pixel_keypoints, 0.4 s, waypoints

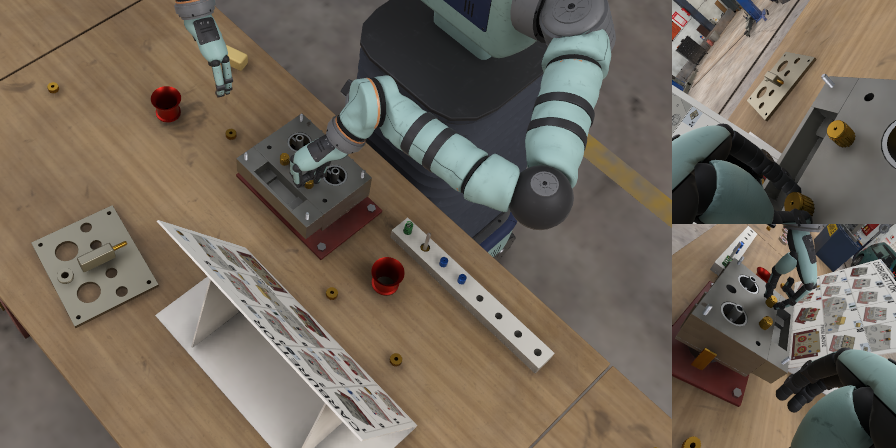R -202 -254 1501, -5 50 86, 38 81 -45, 54, tips 13 6 105, 18 73 105, 3 72 105. L -45 -73 1465, -6 50 86, 90 -34 26, 4, tips 12 -28 104, 15 -50 106, 6 -38 58. Base. Camera 2143, 6 -50 -86

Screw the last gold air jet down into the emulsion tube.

R377204500374252501389302499t500500500i500500500m500500500 L475371500478430500467436501t500487499i503513497m500500499 B500500500
